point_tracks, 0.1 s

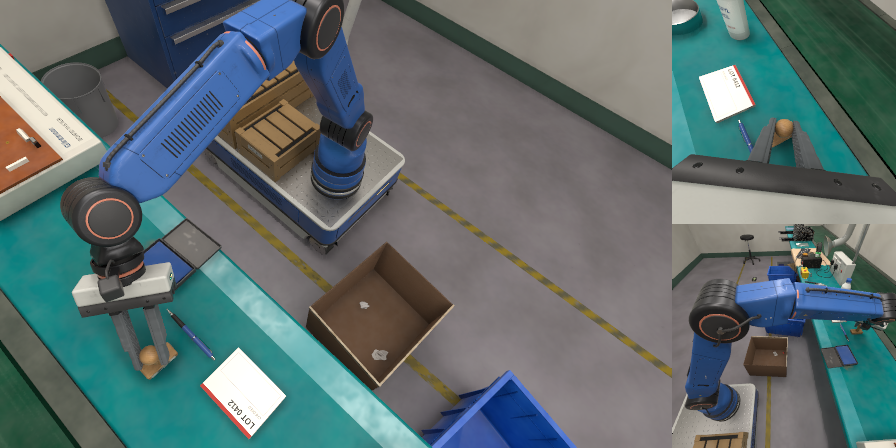R -318 230 634, 5 91 42, -97 15 -21, 29. Camera 750, 12 -50 -86
0: (130.8, 299.3, 0.584)
1: (165.5, 353.5, 0.639)
2: (134.7, 359.9, 0.629)

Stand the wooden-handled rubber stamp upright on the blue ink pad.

0: (130.8, 298.1, 0.581)
1: (161.9, 353.8, 0.634)
2: (136.8, 358.6, 0.626)
